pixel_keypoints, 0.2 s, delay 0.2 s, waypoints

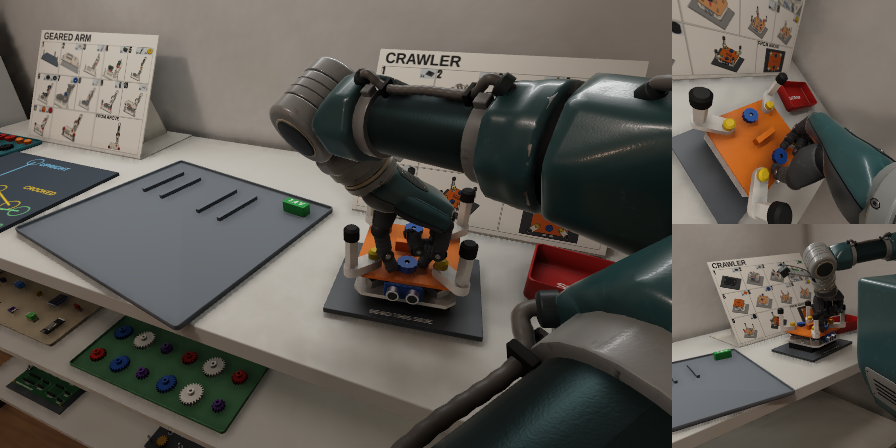R 89 45 491, 1 85 53, 99 -9 12, 13, tips 15 27 124, 15 67 125, 6 43 74, -10 40 66, -21 39 60. Camera 377, -1 -85 -53

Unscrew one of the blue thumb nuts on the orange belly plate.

R580420502565556497576548507t501509498i501491498m500500499r500500499l500500498
